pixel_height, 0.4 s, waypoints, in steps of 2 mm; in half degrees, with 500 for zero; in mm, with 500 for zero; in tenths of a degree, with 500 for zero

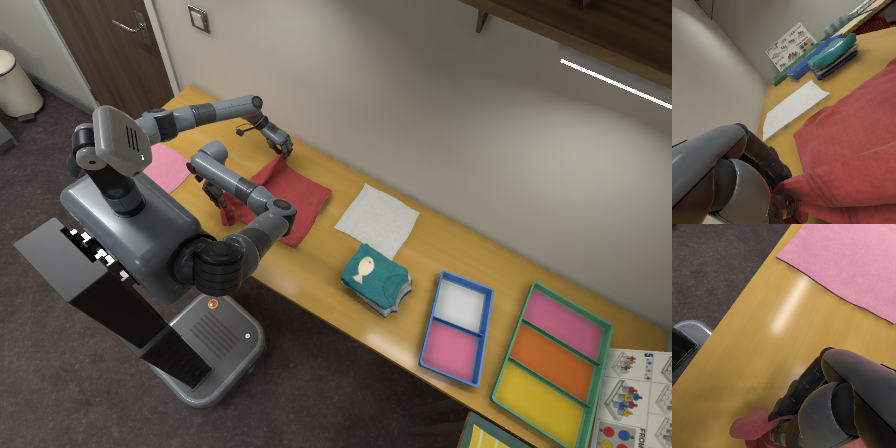R -285 1212 759, 43 77 -47, -67 62 41, 0, tips 15 40 124, 24 51 125, 6 51 126, -13 48 121. L -83 1216 1015, 25 96 -11, -88 27 39, 0, tips 16 -45 121, 25 -59 124, 6 -58 124, -13 -54 121. Base. Camera 2115, 10 86 50, 99 -11 0

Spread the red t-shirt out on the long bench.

R226207449500500500500t508539478i498475487m500487493r500500500 L286158447504500508500t505472484i498521491m500508496r500499500 B500500500
